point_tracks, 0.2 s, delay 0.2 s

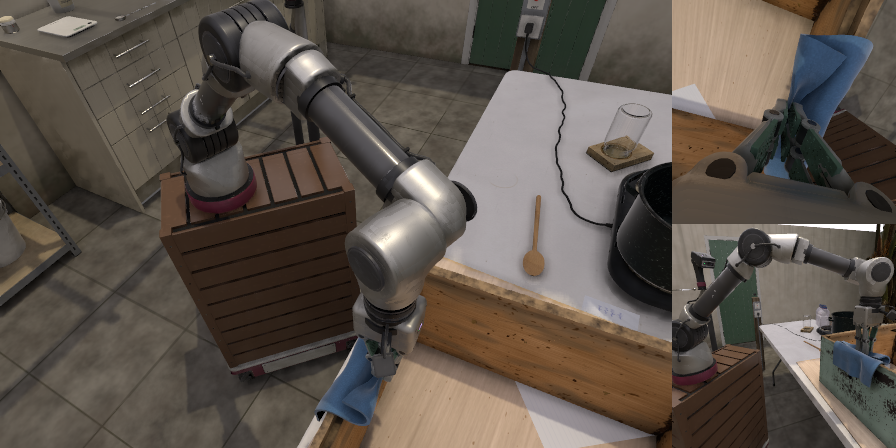R 75 198 627, 7 70 71, -89 -28 35, 5. Camera 1591, -7 -70 -71
0: (388.2, 313.3, 0.542)
1: (394.3, 361.2, 0.623)
2: (378.5, 354.6, 0.632)

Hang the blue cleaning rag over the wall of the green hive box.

0: (388.1, 313.3, 0.542)
1: (403.2, 364.9, 0.618)
2: (370.0, 351.2, 0.637)
